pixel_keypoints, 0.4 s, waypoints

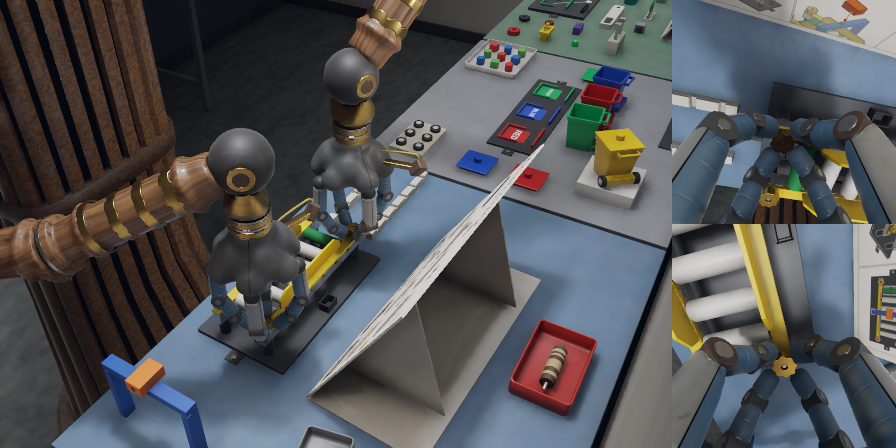R -108 142 1007, 3 77 64, 0 64 -77, 24, tips 0 -22 180, 23 0 180, 2 21 179, -20 -1 179. L 29 2 1172, 2 77 63, 42 57 -71, 24, tips 0 22 178, 23 2 179, -2 -21 179, -20 0 178. Base. Camera 827, -3 -77 -63

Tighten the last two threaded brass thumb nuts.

R420551501413627498442653503t500493498i506501499m499507500r492500500 L516415501532503509501497492t500506500i505499499m501493499r492501500 B500500500
